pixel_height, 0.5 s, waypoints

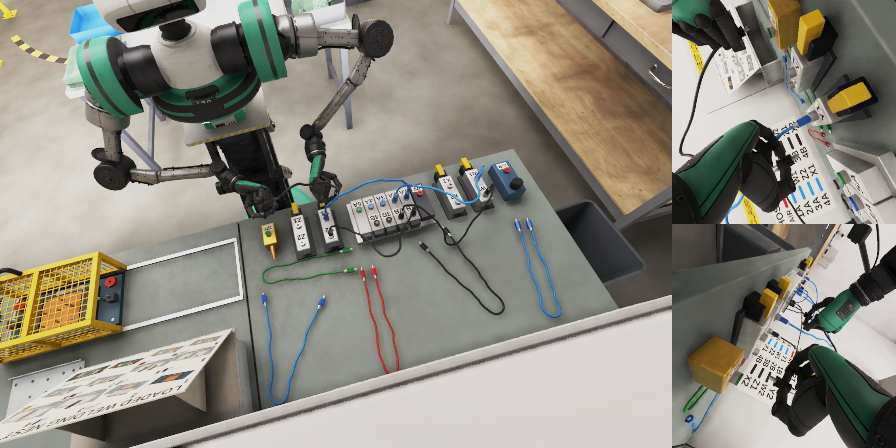R -306 865 474, 25 16 -96, 97 0 25, 1, tips 19 34 106, 19 57 107, 7 45 63, -10 43 56, -22 42 51. L -76 857 531, 74 31 -59, 62 0 78, 2, tips 18 -34 107, 19 -58 108, 7 -45 63, -11 -43 56, -22 -42 50. Base. Camera 992, -8 89 45, 100 9 0

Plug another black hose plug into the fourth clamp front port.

R264217126500500500499t502515492i502485491m500500500r500500500l500500500 L370205118495476494498t501492495i501506497m500500499r500500500l500500500 B500500500
